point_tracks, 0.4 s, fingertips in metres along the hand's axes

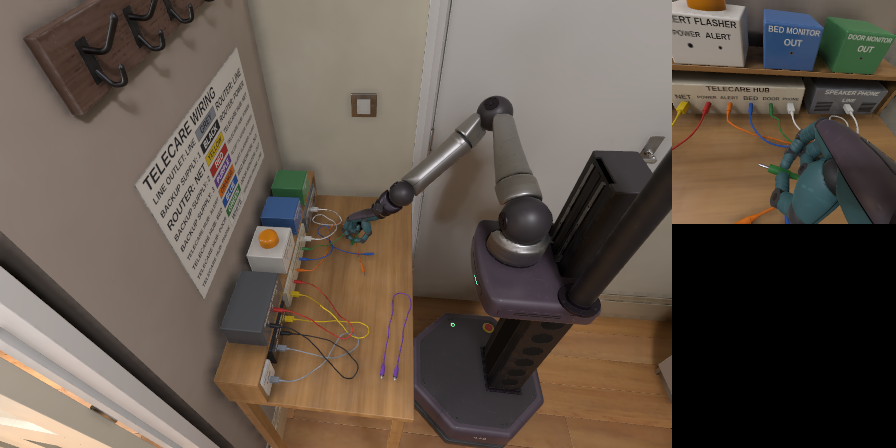R 58 61 1255, -19 91 37, -86 -34 39, 0, tips 18 35 106, 19 54 109, 6 45 63, -10 43 56, -22 41 51. Base. Camera 1845, -6 -68 -73
0: (359.9, 208.0, 1.210)
1: (354.9, 242.1, 1.251)
2: (349.7, 240.0, 1.259)
3 thumb: (0.018, 0.035, 0.106)
4 index: (0.019, 0.054, 0.109)
5 middle: (0.006, 0.045, 0.063)
6 ring: (-0.010, 0.043, 0.056)
7 little: (-0.022, 0.041, 0.051)
base: (0.000, 0.000, 0.000)

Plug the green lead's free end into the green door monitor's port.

0: (356.3, 191.9, 1.220)
1: (344.6, 222.4, 1.277)
2: (341.9, 218.6, 1.290)
3 thumb: (0.019, 0.048, 0.100)
4 index: (0.022, 0.042, 0.100)
6 ring: (-0.010, 0.043, 0.055)
